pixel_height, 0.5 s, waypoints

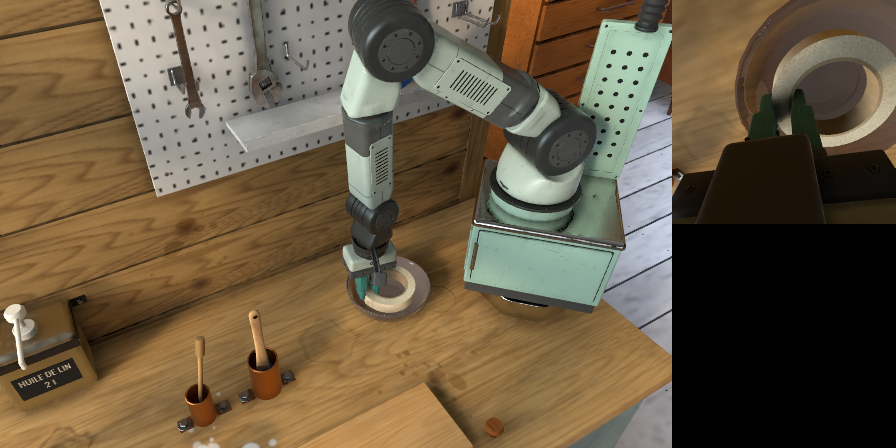R 47 846 777, -2 100 5, 95 0 32, 18. Camera 890, -1 65 76, 100 2 0

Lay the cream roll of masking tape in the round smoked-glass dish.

R367290038500500500514
